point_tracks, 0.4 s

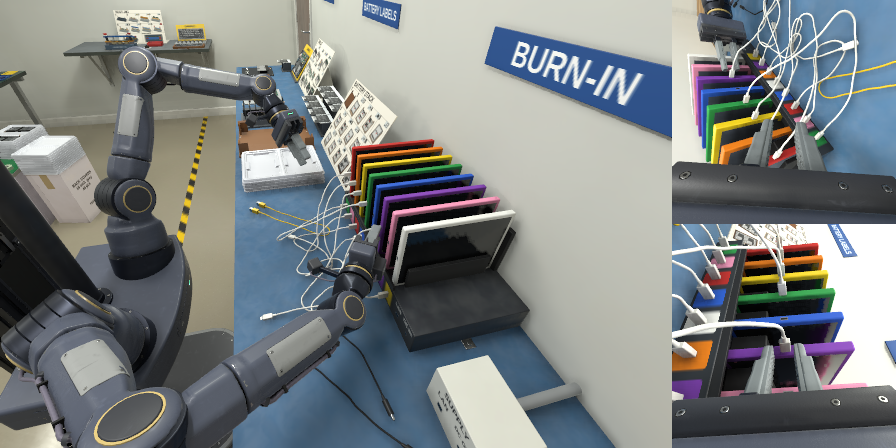R 89 26 697, 36 -59 72, 1 -77 -63, 21. L -90 -183 857, 51 86 -6, -41 30 86, 24. Base. Camera 607, 1 -77 -64
0: (357.9, 271.6, 0.610)
1: (373.4, 241.1, 0.710)
2: (375.1, 227.4, 0.684)
10: (281.2, 120.9, 0.864)
11: (300.2, 160.8, 0.876)
12: (305.3, 153.2, 0.838)
base: (0.000, 0.000, 0.000)

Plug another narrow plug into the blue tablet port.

0: (350.3, 283.4, 0.579)
1: (368.0, 251.1, 0.680)
2: (369.4, 236.7, 0.655)
10: (281.1, 120.9, 0.863)
11: (300.1, 160.9, 0.875)
12: (305.2, 153.2, 0.837)
